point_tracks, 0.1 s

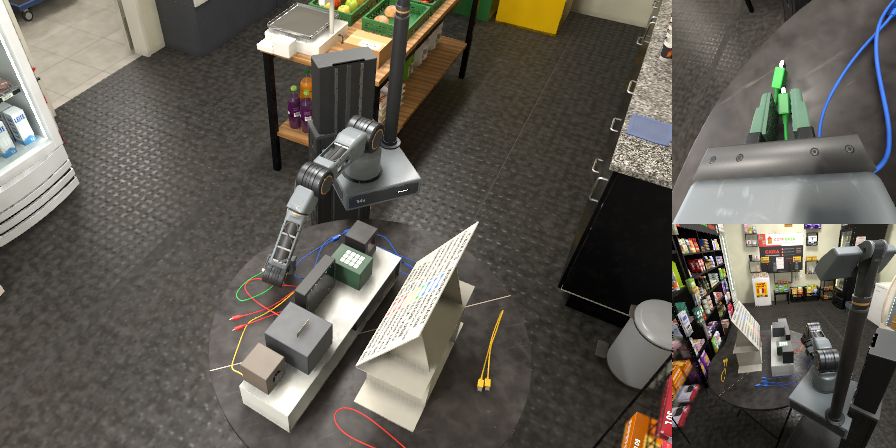R -181 118 1991, 10 -26 96, 99 10 -8, 19. Base. Camera 1535, 1 -70 -72
0: (278.2, 267.1, 1.876)
1: (279.5, 255.2, 1.993)
2: (290.2, 256.3, 1.990)
base: (0.000, 0.000, 0.000)

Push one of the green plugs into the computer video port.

0: (278.2, 267.0, 1.876)
1: (279.6, 255.2, 1.992)
2: (290.1, 256.3, 1.989)
base: (0.000, 0.000, -0.001)
